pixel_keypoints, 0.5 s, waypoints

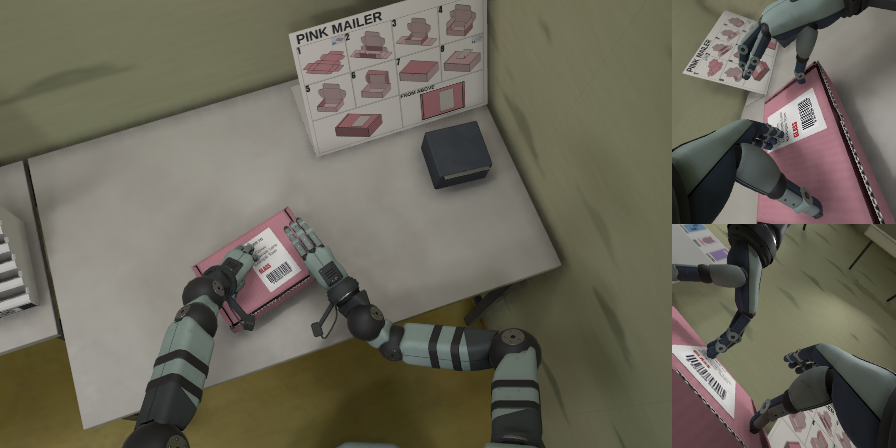R -72 42 1285, -48 -50 72, -35 -65 -68, 81, tips 13 -4 104, 18 89 104, 4 89 105, -11 90 102. L -185 108 1295, -7 35 94, -42 84 -34, 81, tips 12 11 103, 18 -89 104, 0 -92 104, -11 -90 102. Base. Camera 2143, 0 -33 -95

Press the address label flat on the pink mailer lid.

R490581506472555506453507506t503489496i500500500m500500500r500500500 L415577497406636496429571497t500500500i500500500m503510502r500501500 B500500500
